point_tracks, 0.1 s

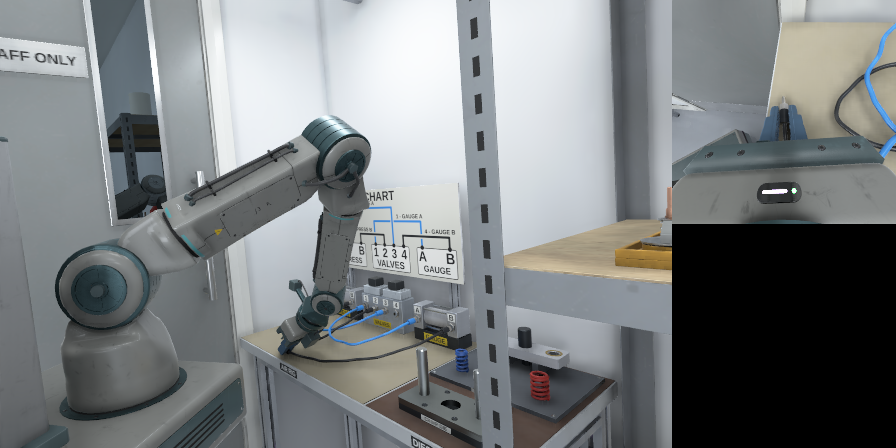R -123 306 1026, -48 68 56, 68 -12 72, 13. Base. Camera 389, -8 -99 -8
0: (306.6, 320.1, 0.959)
1: (280.1, 348.9, 1.014)
2: (290.4, 344.4, 1.038)
base: (0.000, 0.000, 0.000)

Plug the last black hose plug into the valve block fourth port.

0: (306.6, 318.1, 0.959)
1: (282.3, 346.3, 1.019)
2: (288.5, 343.6, 1.033)
